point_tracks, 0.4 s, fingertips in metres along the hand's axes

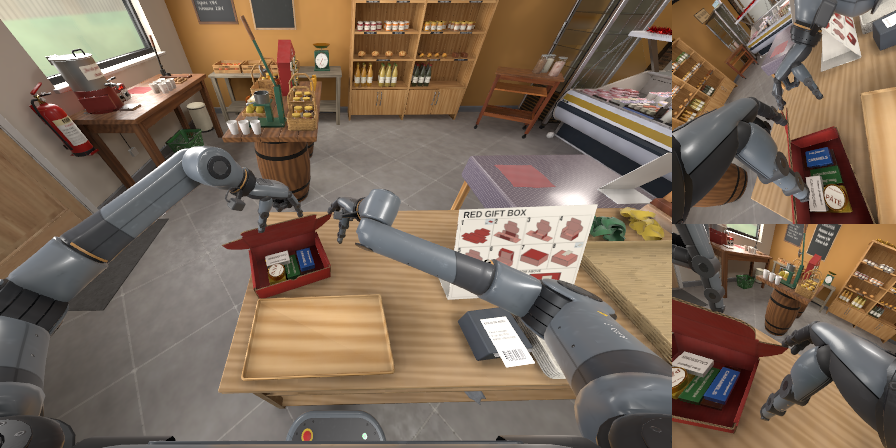R 3 1 690, -32 62 72, -18 -78 59, 93, tips 16 -8 123, 29 103 124, 6 101 124, -13 40 67. L -147 -16 607, 2 69 72, -79 45 -42, 67, tips 17 13 122, 28 -97 126, 6 -44 75, -13 -40 66. Base. Head 0 46. Camera 1523, 0 -70 -72
0: (350.5, 195.9, 0.603)
1: (339.5, 238.5, 0.656)
2: (332.9, 209.6, 0.723)
3 thumb: (0.016, -0.008, 0.123)
4 index: (0.029, 0.103, 0.124)
5 middle: (0.006, 0.101, 0.124)
6 ring: (-0.013, 0.040, 0.067)
10: (271.0, 180.5, 0.521)
11: (266.1, 224.4, 0.589)
12: (294.6, 210.4, 0.625)
13 thumb: (0.017, 0.013, 0.122)
14 index: (0.028, -0.097, 0.126)
15 middle: (0.006, -0.044, 0.075)
16 ring: (-0.013, -0.040, 0.066)
base: (0.000, 0.000, 0.000)
head: (-0.001, 0.801)

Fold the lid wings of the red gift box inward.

0: (360.2, 193.9, 0.608)
1: (341.6, 234.5, 0.657)
2: (332.3, 204.3, 0.714)
3 thumb: (0.016, -0.009, 0.124)
4 index: (0.029, 0.101, 0.124)
6 ring: (-0.013, 0.040, 0.066)
10: (265.1, 174.7, 0.516)
11: (260.9, 219.7, 0.584)
12: (289.8, 205.9, 0.620)
14 index: (0.028, -0.096, 0.126)
